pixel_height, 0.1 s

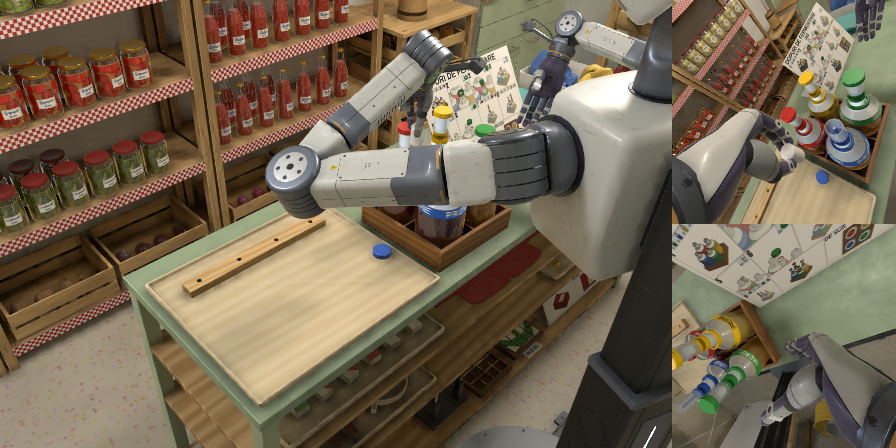R 489 693 1407, -48 34 -81, -1 92 39, 96, tips 15 -12 123, 21 106 124, 4 106 125, -13 107 122, -28 104 102. L 170 611 1144, 1 100 1, 7 0 -100, 17, tips 15 -28 124, 24 -61 126, 6 -59 125, -10 -42 56, -22 -42 51. Base. Camera 963, 0 61 80, 100 0 0

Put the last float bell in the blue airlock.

R527105269 L436118359500502499485t501488497i498509497m500504498r500500500l500500500 B500500500
